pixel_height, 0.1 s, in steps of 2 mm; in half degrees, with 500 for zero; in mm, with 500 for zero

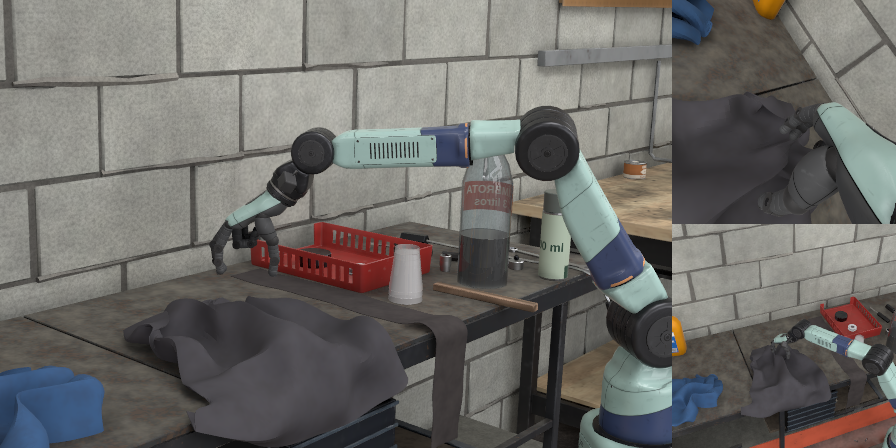R -142 466 1719, 0 100 0, -99 0 15, 75, tips 15 2 124, 23 92 125, 6 92 125, -10 40 66, -21 39 59. Camera 1524, 1 22 98, 100 -2 0

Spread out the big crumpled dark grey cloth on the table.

R253257528500519500499t500500500i500500500m500500500r500500500l500500500
